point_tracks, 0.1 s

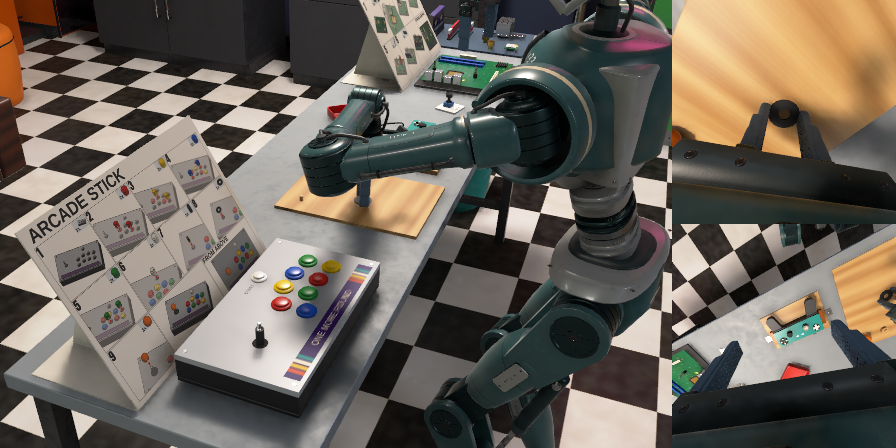R 303 -401 1571, -1 85 53, -59 42 -69, 110. L 57 -60 1539, -1 85 52, 10 52 -85, 34. Base. Camera 1629, 1 -85 -53
0: (482.2, -20.1, 1.508)
1: (488.8, 29.9, 1.616)
2: (461.6, 44.6, 1.526)
10: (363.9, 143.1, 1.476)
11: (363.8, 201.1, 1.516)
12: (360.3, 188.5, 1.562)
base: (0.000, 0.000, 0.000)

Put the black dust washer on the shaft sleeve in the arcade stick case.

0: (482.1, -20.1, 1.508)
1: (488.7, 29.8, 1.616)
2: (461.4, 44.6, 1.526)
10: (364.2, 127.7, 1.455)
11: (362.8, 183.0, 1.509)
12: (361.5, 178.4, 1.526)
